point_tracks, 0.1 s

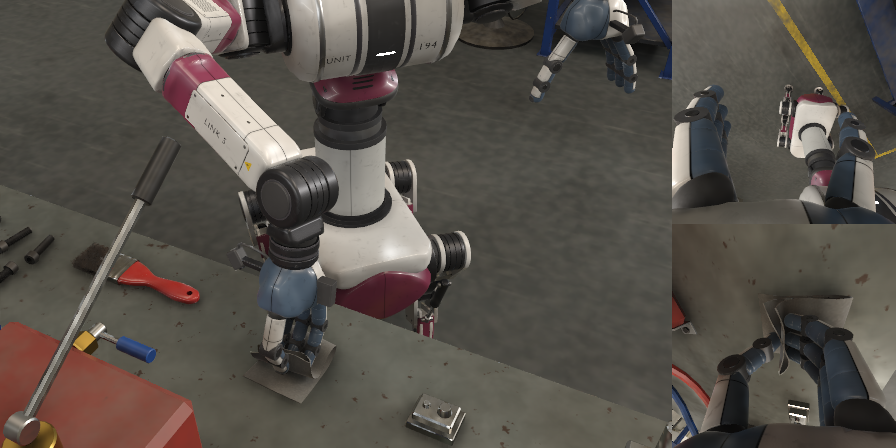R -63 170 914, -8 89 45, 46 -37 81, 2, tips 0 -12 146, 23 10 147, 0 8 146, -23 9 147. L 384 -219 1117, 2 79 62, -96 20 -22, 126, tips 0 76 145, 23 -74 147, 0 -74 147, -23 -74 147. Camera 727, -2 -79 -62
0: (291.2, 275.6, 0.861)
1: (281.6, 359.9, 0.906)
2: (290.3, 351.2, 0.923)
3: (0.000, -0.012, 0.146)
4: (0.023, 0.010, 0.147)
5: (0.000, 0.008, 0.146)
6: (-0.023, 0.009, 0.147)
10: (594.9, 9.5, 1.043)
11: (538.1, 91.2, 1.101)
12: (620.0, 76.6, 1.133)
13: (0.000, 0.076, 0.145)
14: (0.023, -0.074, 0.147)
15: (0.000, -0.074, 0.147)
16: (-0.023, -0.074, 0.147)

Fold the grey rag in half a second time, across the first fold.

0: (290.8, 275.6, 0.861)
1: (281.5, 359.7, 0.906)
2: (289.5, 351.7, 0.923)
3: (0.000, -0.013, 0.145)
4: (0.023, 0.012, 0.147)
5: (0.000, 0.010, 0.146)
6: (-0.023, 0.012, 0.147)
